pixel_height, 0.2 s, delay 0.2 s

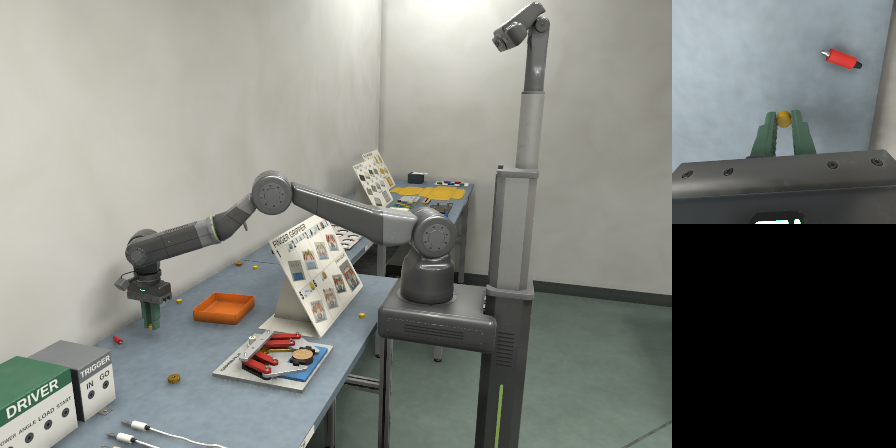R -502 601 1285, -1 100 0, -93 -1 36, 16. Base. Camera 644, 0 24 97, 100 0 0

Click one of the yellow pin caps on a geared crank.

R139324081500502499484 B500500500
